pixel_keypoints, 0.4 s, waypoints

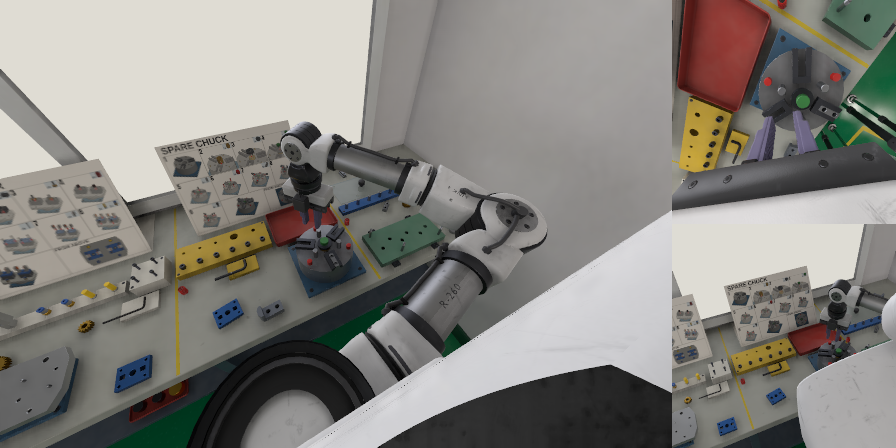R -65 -7 601, 0 66 75, 91 31 -28, 26. Base. Head -26 49. Camera 1469, 0 -66 -75

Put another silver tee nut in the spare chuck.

R471442500467490502484499498 B512448500
